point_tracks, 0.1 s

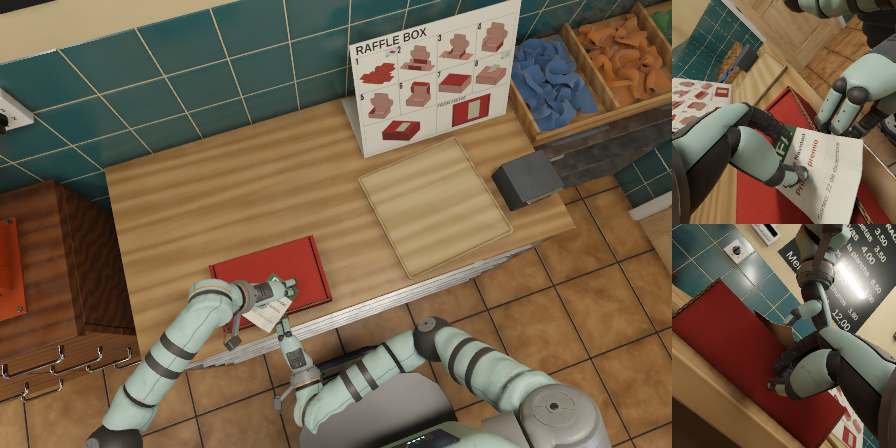R -119 226 939, -26 -50 83, -21 -81 -55, 6, tips 13 29 105, 18 50 105, 4 46 104. L -132 164 914, 0 28 96, -91 41 -12, 46, tips 13 -14 105, 18 -66 105, 1 -79 106. Base. Camera 1010, 1 -30 -95
0: (291.9, 363.1, 0.839)
1: (284.4, 325.9, 0.946)
2: (281.1, 318.2, 0.931)
3: (0.013, 0.029, 0.105)
4: (0.018, 0.050, 0.105)
5: (0.004, 0.046, 0.104)
10: (267.3, 290.0, 0.799)
11: (262.0, 303.2, 0.910)
12: (289.4, 290.4, 0.918)
13: (0.013, -0.014, 0.105)
14: (0.018, -0.066, 0.105)
15: (0.001, -0.079, 0.106)
base: (0.000, 0.000, 0.000)

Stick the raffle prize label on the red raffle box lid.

0: (291.7, 361.1, 0.841)
1: (284.8, 325.4, 0.949)
2: (280.6, 315.4, 0.931)
3: (0.012, 0.029, 0.105)
4: (0.018, 0.050, 0.106)
5: (0.003, 0.060, 0.108)
10: (266.8, 292.5, 0.802)
11: (268.2, 302.8, 0.915)
12: (281.9, 296.7, 0.919)
13: (0.015, -0.039, 0.098)
14: (0.017, -0.050, 0.102)
15: (0.004, -0.061, 0.104)
